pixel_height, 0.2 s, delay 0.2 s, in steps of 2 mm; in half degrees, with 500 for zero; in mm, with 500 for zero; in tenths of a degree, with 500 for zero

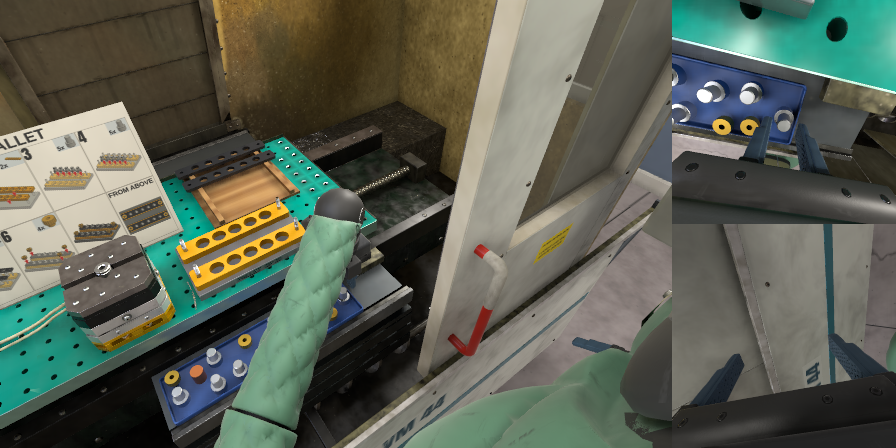R 514 843 405, -47 58 67, 36 81 -45, 110. L -13 673 506, 0 100 0, 83 0 56, 32. Base. Camera 1568, -3 70 72, 100 4 0

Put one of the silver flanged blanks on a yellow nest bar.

R586364362 L342289441500500500500 B500500500
